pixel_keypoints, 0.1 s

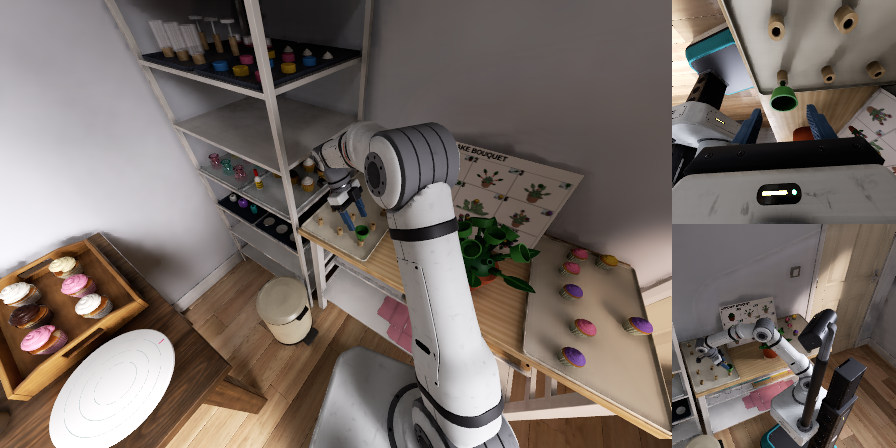R 69 -13 724, 41 79 44, 57 -61 56, 64. Base. Camera 641, 0 -68 -74

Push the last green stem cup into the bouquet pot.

R506450507514509508528485507 B500500500
